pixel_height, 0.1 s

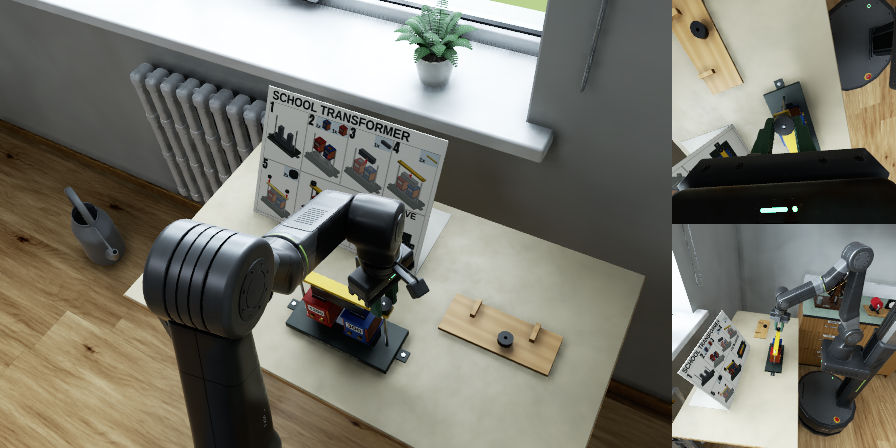R -9 945 594, 0 100 0, -72 0 -69, 27. Base. Camera 1110, -8 77 64, 100 10 0

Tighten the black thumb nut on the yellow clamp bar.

R383303165500553500473 B500500500
